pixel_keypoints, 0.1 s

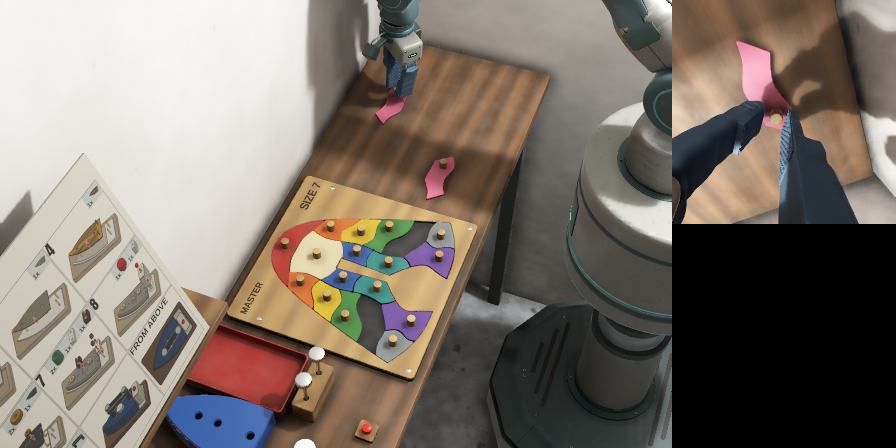R 119 -284 1893, 2 59 81, -44 -72 53, 22. Camera 1336, -5 -63 -78

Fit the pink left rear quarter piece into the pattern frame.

R560225503
